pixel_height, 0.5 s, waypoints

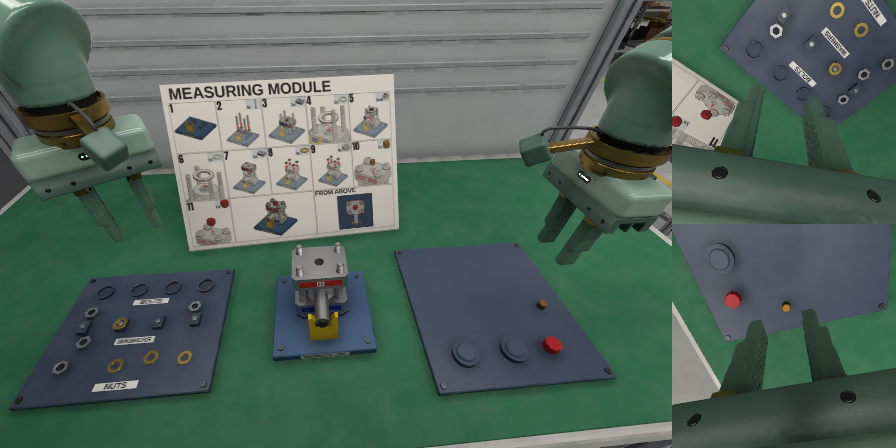R 294 292 286, 0 100 0, -8 0 100, 30. L -253 256 289, 0 100 0, -82 0 -58, 33. Base. Camera 434, 0 67 75, 100 0 0

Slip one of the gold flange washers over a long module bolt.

R557243142500500500500 L164328076500500500501 B500500500
